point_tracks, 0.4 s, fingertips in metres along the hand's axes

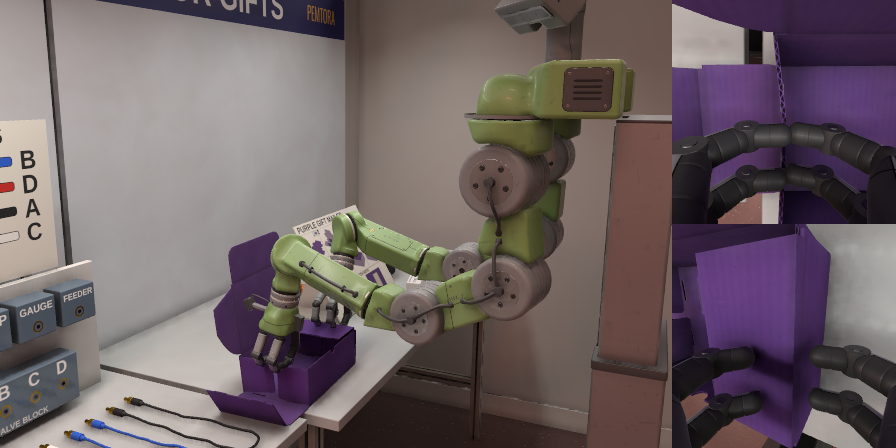R -19 253 1569, -20 96 -21, 34 27 90, 38, tips 18 -28 131, 18 26 130, -18 26 130, -18 -24 128. L -131 303 1378, -17 95 27, 44 -17 88, 0, tips 18 10 130, 18 -3 127, -18 -5 127, -18 8 132. Base. Camera 635, 0 -98 -20
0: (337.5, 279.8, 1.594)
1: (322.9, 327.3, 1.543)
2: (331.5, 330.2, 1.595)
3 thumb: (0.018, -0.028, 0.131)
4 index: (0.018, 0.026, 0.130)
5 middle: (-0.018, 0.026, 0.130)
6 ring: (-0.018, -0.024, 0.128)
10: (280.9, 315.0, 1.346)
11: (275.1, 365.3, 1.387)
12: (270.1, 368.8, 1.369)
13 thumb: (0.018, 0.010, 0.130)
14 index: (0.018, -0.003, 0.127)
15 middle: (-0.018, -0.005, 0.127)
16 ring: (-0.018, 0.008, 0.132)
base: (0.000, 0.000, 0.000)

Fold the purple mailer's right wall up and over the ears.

0: (335.4, 292.3, 1.565)
1: (320.2, 340.4, 1.570)
2: (326.1, 336.7, 1.603)
3 thumb: (0.018, -0.019, 0.128)
4 index: (0.018, 0.015, 0.127)
5 middle: (-0.018, 0.016, 0.127)
6 ring: (-0.018, -0.012, 0.126)
10: (281.7, 321.2, 1.347)
11: (276.5, 371.5, 1.387)
12: (271.4, 375.2, 1.369)
13 thumb: (0.018, 0.007, 0.130)
14 index: (0.018, -0.002, 0.129)
15 middle: (-0.018, -0.003, 0.129)
16 ring: (-0.018, -0.002, 0.128)
